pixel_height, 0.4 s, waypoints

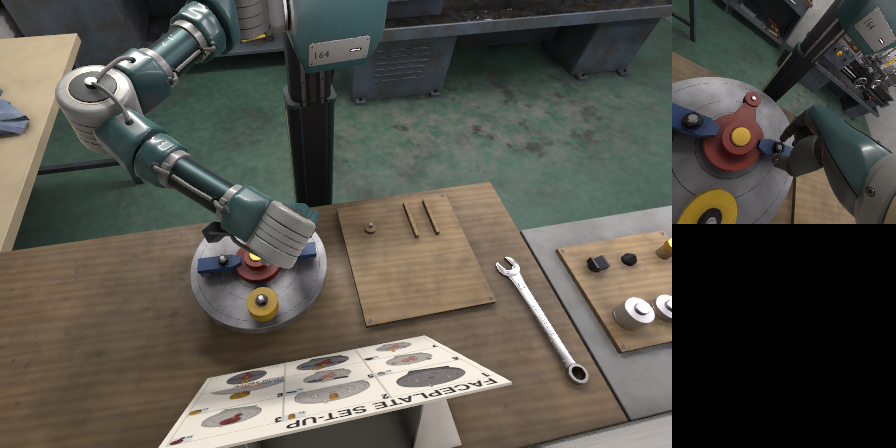R -74 623 391, 1 100 0, 2 0 100, 11, tips 15 29 125, 15 66 126, 7 43 74, -10 40 66, -21 39 60. Base. Camera 734, 2 82 58, 100 -2 0

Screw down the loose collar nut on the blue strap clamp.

R289245110499462501489t500508498i501493498m500500500r500500500l500500500
